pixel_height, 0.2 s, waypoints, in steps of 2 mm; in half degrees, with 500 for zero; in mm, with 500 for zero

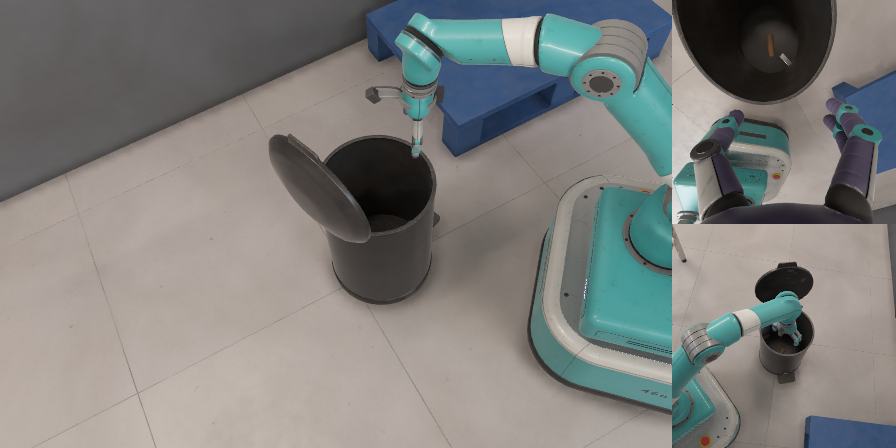R 53 890 721, -6 100 6, -1 -6 100, 83, tips 0 -49 122, 10 48 123, -10 48 123. Camera 1360, -9 86 51, 99 10 0

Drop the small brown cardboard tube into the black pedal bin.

done
